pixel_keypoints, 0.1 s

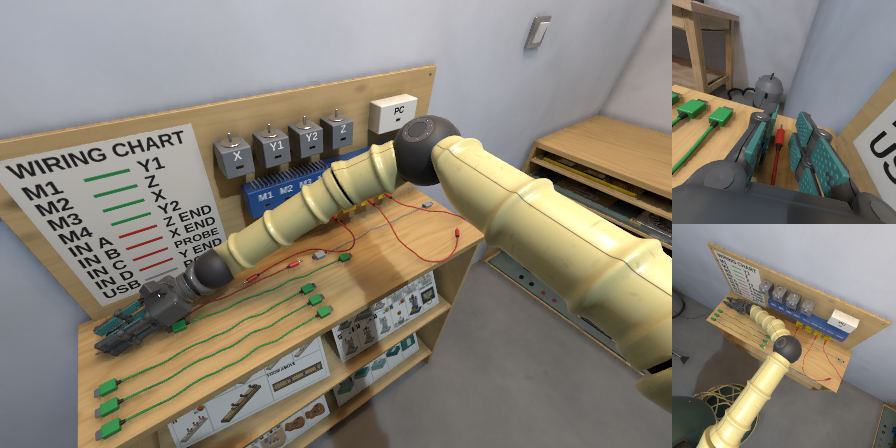R -439 223 595, -80 56 -22, -55 -54 64, 26. Camera 1387, 1 -77 -64

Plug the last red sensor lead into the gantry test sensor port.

R334611500279681502277654502
